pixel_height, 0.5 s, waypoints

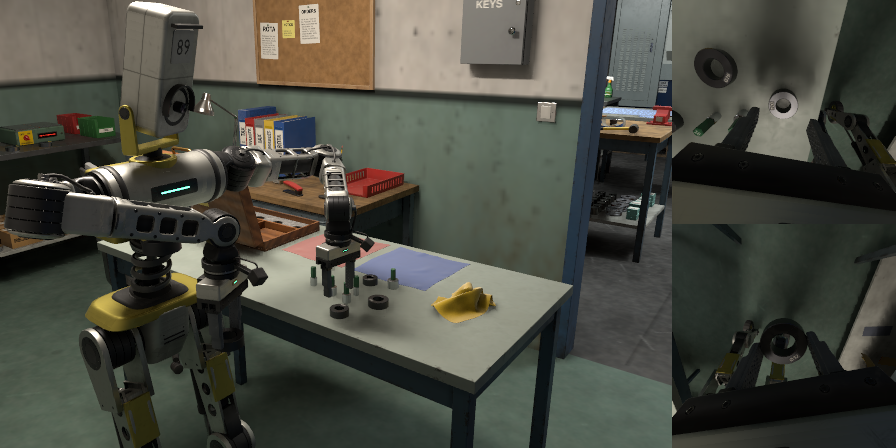R -212 529 992, 0 100 0, -31 0 -95, 59. L -1 604 1367, -1 100 0, -73 0 -69, 65. Base. Camera 680, 0 30 95, 100 1 0

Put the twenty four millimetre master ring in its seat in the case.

R226332152500500500490 L337305025500503500500 B500500500
